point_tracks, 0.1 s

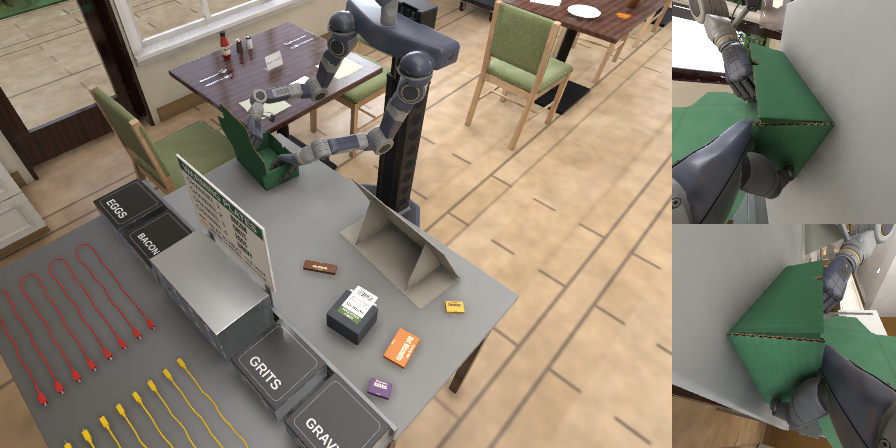R -390 -319 1918, -59 78 20, 56 57 -60, 25, tips 15 27 124, 21 67 125, 4 67 125, -13 68 122, -27 70 109. L -230 -186 1801, -52 80 29, 65 59 -47, 4, tips 17 -40 122, 21 -58 124, 4 -60 124, -13 -62 121, -27 -63 109. Base. Camera 2035, 0 -67 -75
0: (260.7, 126.8, 1.895)
1: (243.1, 147.2, 1.932)
2: (247.5, 152.0, 1.905)
3: (0.015, 0.027, 0.124)
4: (0.021, 0.067, 0.125)
5: (0.004, 0.067, 0.125)
6: (-0.013, 0.068, 0.122)
7: (-0.027, 0.070, 0.109)
10: (293.1, 152.5, 1.766)
11: (280.3, 179.1, 1.795)
12: (276.8, 175.8, 1.806)
13: (0.017, -0.040, 0.122)
14: (0.021, -0.058, 0.124)
15: (0.004, -0.060, 0.124)
16: (-0.013, -0.062, 0.121)
17: (-0.027, -0.063, 0.109)
base: (0.000, 0.000, 0.000)

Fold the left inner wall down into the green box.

0: (261.3, 129.0, 1.904)
1: (243.2, 149.1, 1.938)
2: (247.8, 153.9, 1.912)
10: (292.6, 153.7, 1.770)
11: (279.2, 179.8, 1.800)
12: (276.4, 177.0, 1.810)
13: (0.018, -0.067, 0.108)
14: (0.020, -0.046, 0.119)
15: (0.005, -0.052, 0.121)
16: (-0.013, -0.060, 0.120)
17: (-0.027, -0.061, 0.109)
